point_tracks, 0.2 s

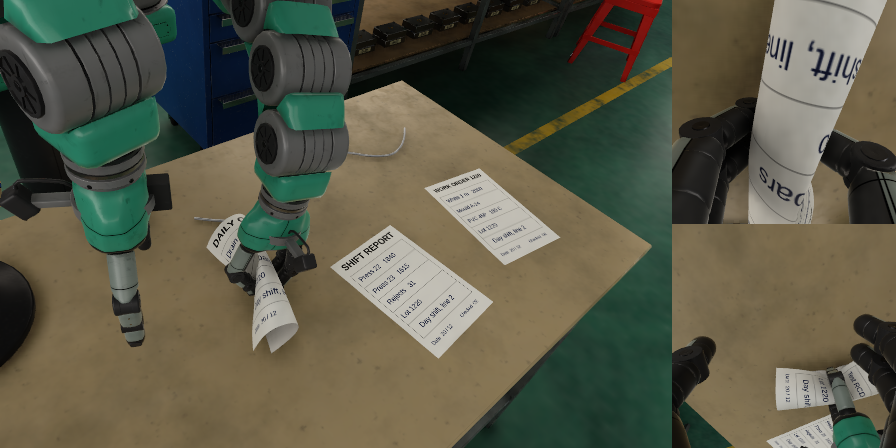R -205 58 516, -14 70 70, -28 -71 65, 99, tips 0 -59 146, 12 57 147, -12 58 147. L -109 86 709, -29 74 61, -82 14 -56, 0, tips 0 7 143, 12 -4 145, -12 -4 145. Camera 602, 14 -70 -70
0: (112.4, 192.4, 0.432)
1: (133.3, 330.6, 0.478)
2: (130.7, 237.4, 0.555)
3: (0.000, -0.059, 0.146)
4: (0.012, 0.057, 0.147)
5: (-0.012, 0.058, 0.147)
10: (276.0, 220.6, 0.637)
11: (250.0, 286.4, 0.704)
12: (263.0, 283.4, 0.715)
13: (0.000, 0.007, 0.143)
14: (0.012, -0.004, 0.145)
15: (-0.012, -0.004, 0.145)

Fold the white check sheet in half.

0: (113.0, 192.0, 0.432)
1: (134.2, 342.1, 0.470)
2: (130.9, 228.6, 0.564)
3: (0.000, -0.072, 0.146)
4: (0.012, 0.071, 0.147)
5: (-0.012, 0.071, 0.147)
10: (285.6, 219.2, 0.644)
11: (251.7, 285.3, 0.704)
12: (264.4, 283.3, 0.716)
13: (0.000, -0.002, 0.139)
14: (0.012, 0.003, 0.142)
15: (-0.012, 0.003, 0.141)
